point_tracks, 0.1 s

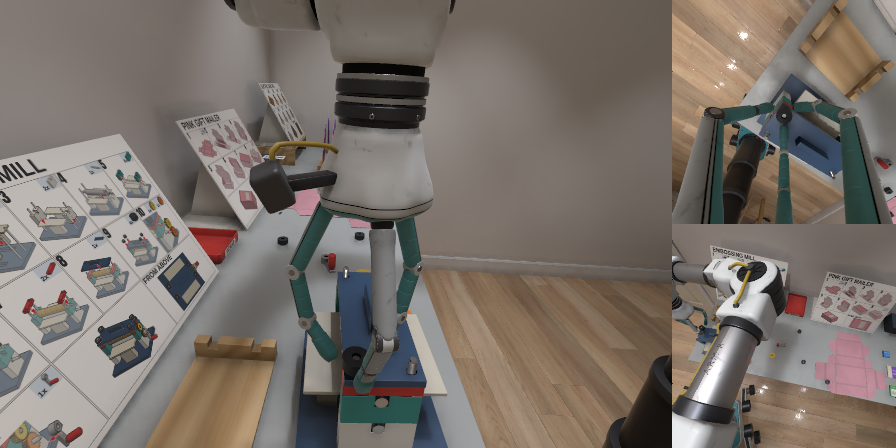R 19 119 307, -5 92 38, -14 -38 91, 36, tips 0 -24 199, 21 12 200, -21 12 199. Base. Camera 364, 5 -92 -38
0: (367.0, 234.0, 0.262)
1: (362.4, 381.4, 0.282)
2: (350.1, 335.1, 0.333)
3: (0.000, -0.024, 0.199)
4: (0.021, 0.012, 0.200)
5: (-0.021, 0.012, 0.199)
base: (0.000, 0.000, 0.000)

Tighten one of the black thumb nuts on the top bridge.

0: (366.5, 234.0, 0.262)
1: (380.8, 374.0, 0.290)
2: (333.5, 340.5, 0.325)
